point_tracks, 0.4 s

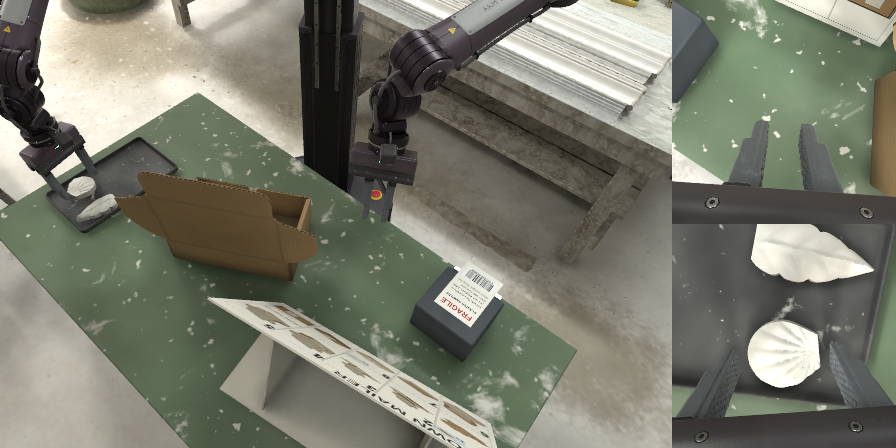R -566 -93 1099, 14 66 74, -49 70 -53, 71. L 71 -20 911, -12 88 47, -98 -19 11, 24. Base. Camera 1690, 3 -59 -80
0: (45.5, 137.5, 1.010)
1: (91.9, 167.4, 1.123)
2: (60.5, 194.3, 1.075)
10: (385.1, 149.3, 0.855)
11: (362.4, 209.5, 0.914)
12: (386.2, 214.0, 0.909)
base: (0.000, 0.000, 0.000)

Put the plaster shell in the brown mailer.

0: (47.1, 140.4, 1.017)
1: (93.2, 169.7, 1.129)
2: (61.9, 196.6, 1.081)
10: (385.3, 149.2, 0.856)
11: (362.5, 209.5, 0.914)
12: (386.3, 213.9, 0.909)
